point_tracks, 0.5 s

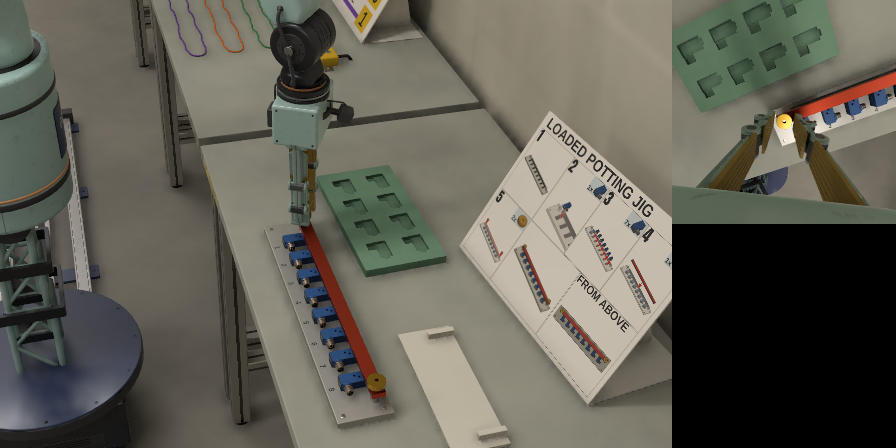R -60 -33 1762, -2 80 60, -22 59 -78, 37. Base. Camera 1957, 2 -80 -60
0: (302.4, 150.2, 1.690)
1: (306.3, 196.4, 1.784)
2: (298.6, 214.0, 1.740)
base: (0.000, 0.000, 0.000)

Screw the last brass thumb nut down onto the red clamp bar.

0: (302.6, 150.3, 1.689)
1: (294.4, 197.5, 1.780)
2: (310.8, 213.0, 1.743)
